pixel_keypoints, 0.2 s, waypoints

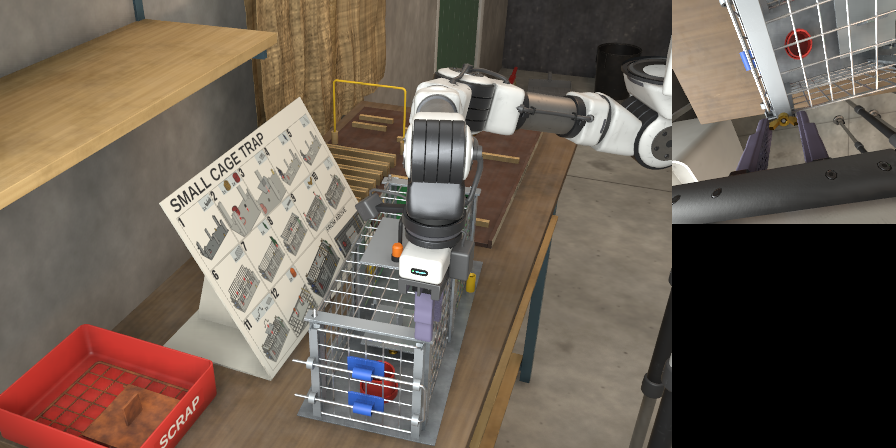R 111 116 877, 2 86 51, 36 -48 80, 31. Base. Camera 732, -2 -86 -51

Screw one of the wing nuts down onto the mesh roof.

R595516500586648516595636484 B500500500
